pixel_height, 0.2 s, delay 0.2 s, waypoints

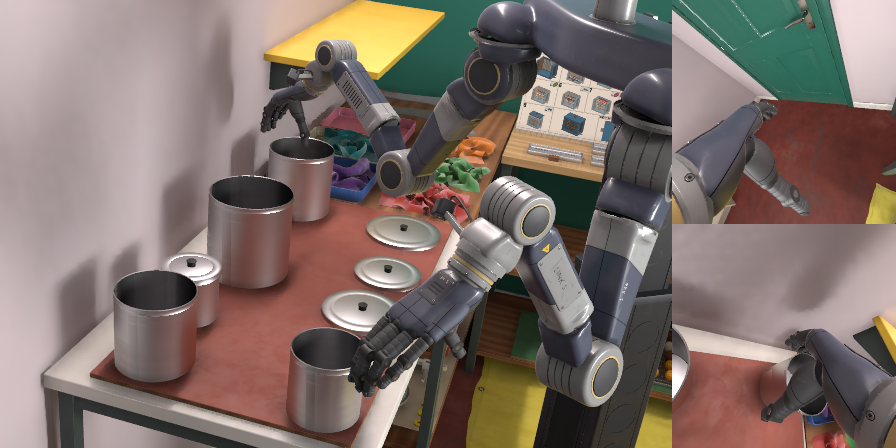R -54 663 1879, 0 100 0, -76 0 65, 96, tips 15 -14 121, 21 108 122, 4 110 123, -12 109 120, -28 107 100. L 147 609 906, 0 100 0, 86 0 50, 96, tips 15 29 113, 21 -123 113, 4 -123 114, -13 -124 111, -29 -119 91. Base. Camera 910, 4 42 91, 100 -9 0

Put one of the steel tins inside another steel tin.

R295131229501514500500t500499501i500498502m500496503r500494501l500496503 L408369302t499500500i500500500m500500500r500500500l500500499 B500500500
